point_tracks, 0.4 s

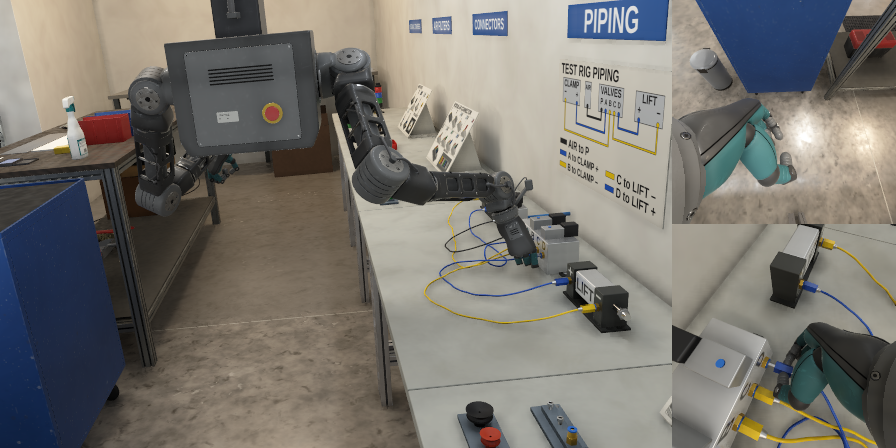R 502 93 1554, 41 59 69, 14 71 -69, 4, tips 18 33 107, 18 58 108, 6 46 63, -10 44 55. L -367 -157 2057, 35 57 74, 80 -60 8, 13, tips 17 -27 106, 17 -67 108, 6 -44 74, -10 -41 66. Base. Camera 1447, -9 -95 -31
0: (520.0, 231.9, 1.471)
1: (527.7, 255.6, 1.562)
2: (531.0, 262.4, 1.546)
3: (0.018, 0.033, 0.107)
4: (0.018, 0.058, 0.108)
5: (0.006, 0.046, 0.063)
6: (-0.010, 0.044, 0.055)
10: (210.0, 154.0, 1.968)
11: (231.7, 174.2, 2.059)
12: (223.8, 179.9, 2.056)
13: (0.017, -0.027, 0.106)
14: (0.017, -0.067, 0.108)
15: (0.006, -0.044, 0.074)
16: (-0.010, -0.041, 0.066)
base: (0.000, 0.000, 0.000)

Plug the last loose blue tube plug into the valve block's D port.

0: (524.7, 230.3, 1.473)
1: (532.3, 254.5, 1.563)
2: (535.2, 260.3, 1.549)
3: (0.020, 0.044, 0.100)
4: (0.020, 0.049, 0.103)
5: (0.006, 0.045, 0.062)
10: (210.2, 154.0, 1.968)
11: (231.8, 174.2, 2.059)
12: (223.9, 179.9, 2.056)
13: (0.018, -0.027, 0.106)
14: (0.018, -0.067, 0.108)
